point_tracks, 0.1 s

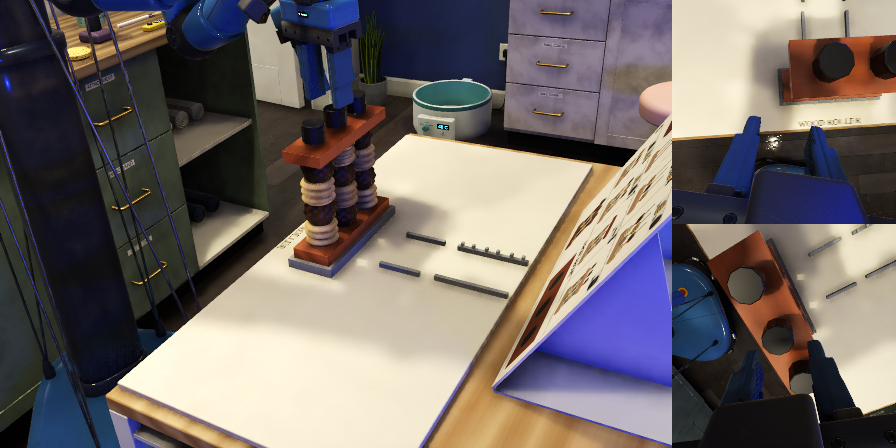R -10 -170 932, 10 85 52, 68 32 -66, 42. L -5 -213 1060, 37 91 21, -69 41 -59, 41. Base. Camera 559, -7 -86 -50
0: (316.5, -2.3, 0.870)
1: (311.7, 86.7, 0.953)
2: (344.0, 96.4, 0.912)
10: (301.1, -1.0, 1.035)
11: (317.0, 84.6, 1.042)
12: (346.1, 72.2, 1.078)
base: (0.000, 0.000, 0.000)

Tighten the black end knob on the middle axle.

0: (323.5, -0.9, 0.882)
1: (315.2, 87.9, 0.963)
2: (348.1, 97.3, 0.923)
10: (290.8, 5.4, 1.075)
11: (305.7, 88.2, 1.084)
12: (333.8, 76.0, 1.120)
